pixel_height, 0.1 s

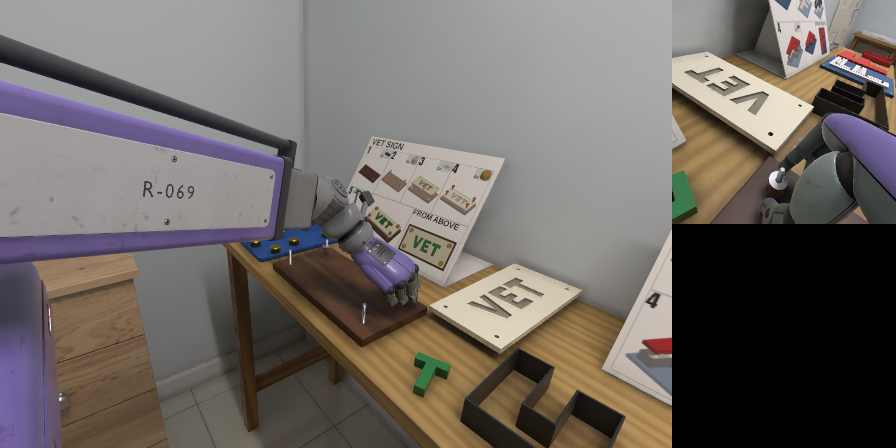R 131 350 555, 27 92 30, 75 -1 -66, 13, tips 15 25 122, 16 70 123, 6 35 85, -8 30 77, -18 32 69. Base. Camera 391, 1 36 93, 100 -2 0

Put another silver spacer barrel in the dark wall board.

R398284061500499500501t500500500i500501500m500501502r499501501l500501501
